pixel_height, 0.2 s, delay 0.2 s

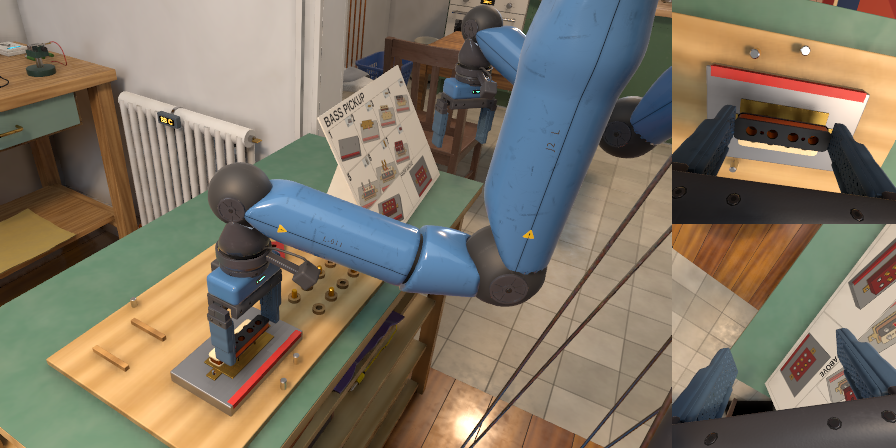R 283 410 993, 0 100 0, -95 0 -31, 94. L -96 521 518, 0 100 0, -52 0 -86, 87. Base. Camera 598, 3 54 84, 100 -5 0

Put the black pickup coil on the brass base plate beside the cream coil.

L249337067500500500490 B500500500
